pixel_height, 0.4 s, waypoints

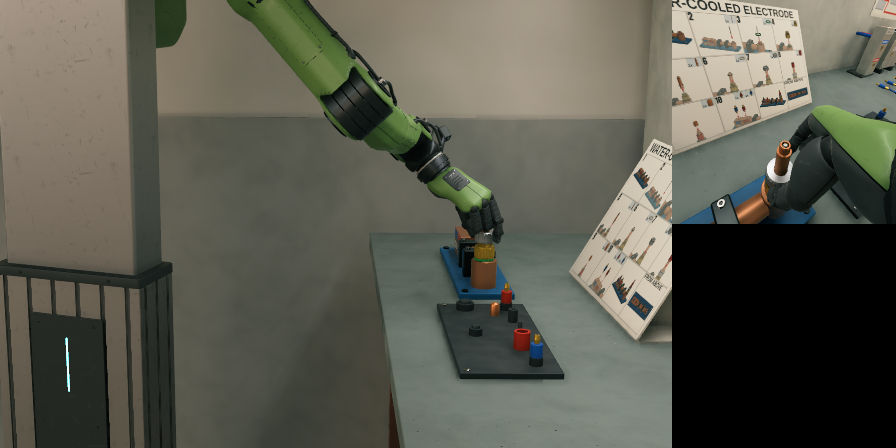R 272 449 1967, 34 90 27, 63 -1 -78, 25, tips 14 19 124, 15 73 125, 6 43 66, -10 41 58. Base. Camera 560, 0 22 98, 100 -1 0

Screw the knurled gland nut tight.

R485232111500420500499t501503500i501499500m500500508r500499507 B500500500
